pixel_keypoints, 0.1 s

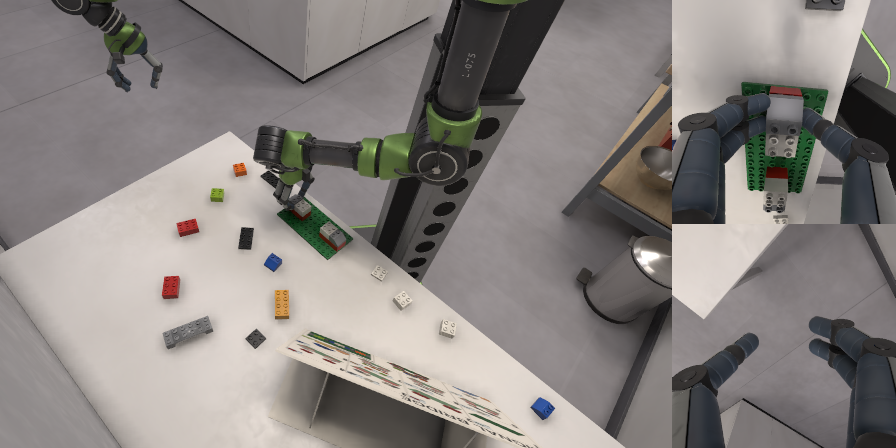R -499 -358 1036, -10 59 80, -98 8 -18, 46, tips 0 -33 146, 12 31 146, -12 31 146. L -108 -67 1069, -11 59 80, 69 -53 49, 26, tips 0 22 145, 12 -21 146, -12 -21 146. Base. Camera 1629, 11 -60 -80

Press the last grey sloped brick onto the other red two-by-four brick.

R290221500t500500499i500500500m500500500 L459414501462457498454465505t500479492i500519493m500519493 B500500500
